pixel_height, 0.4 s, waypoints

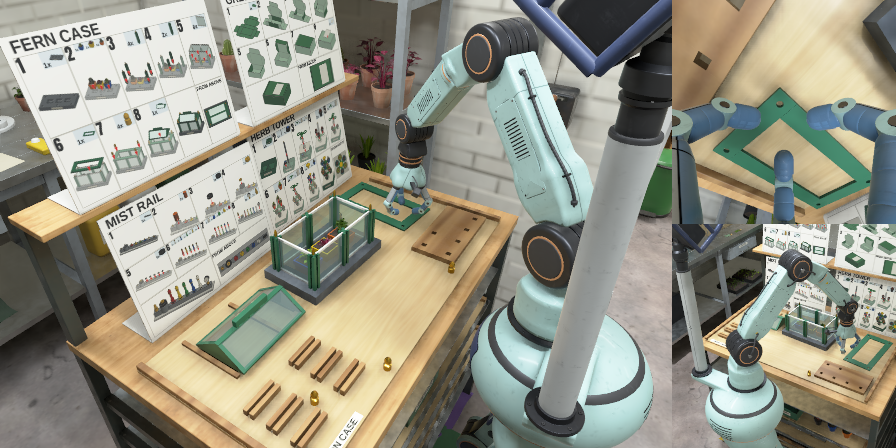R 190 735 1128, -2 100 3, -92 -3 40, 43, tips 0 -30 134, 25 14 134, -26 15 134. Base. Camera 810, 0 57 82, 100 0 0

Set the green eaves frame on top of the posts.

R402218036485502493507t500497500i504502500m498501500
